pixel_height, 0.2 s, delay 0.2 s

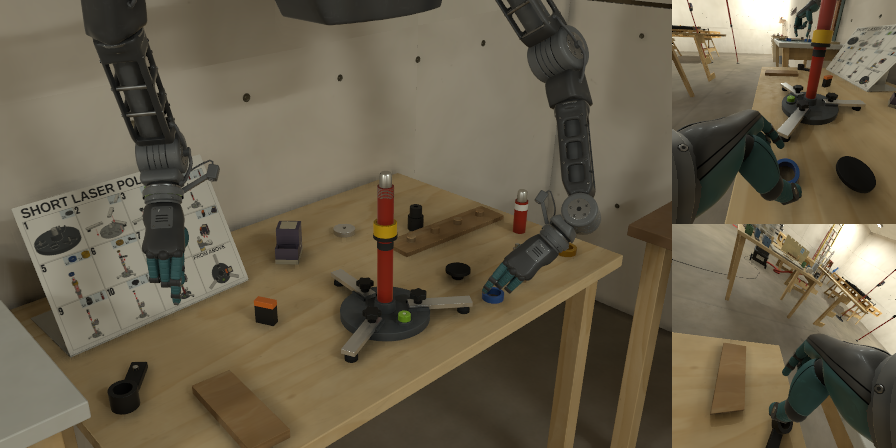R -273 592 1032, 0 100 0, 9 0 -100, 29, tips 15 16 124, 15 77 126, 6 43 74, -10 40 66. L 318 763 1327, -44 82 37, 64 0 77, 39, tips 15 -9 124, 15 -84 125, 6 -44 74, -10 -40 66. Base. Camera 805, -1 42 91, 100 2 0

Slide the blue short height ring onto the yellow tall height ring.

R177286213500500500499t500500500i500500500m500500500r500500499 L494289022t500500500i500500500m500500500r500500500 B500500500
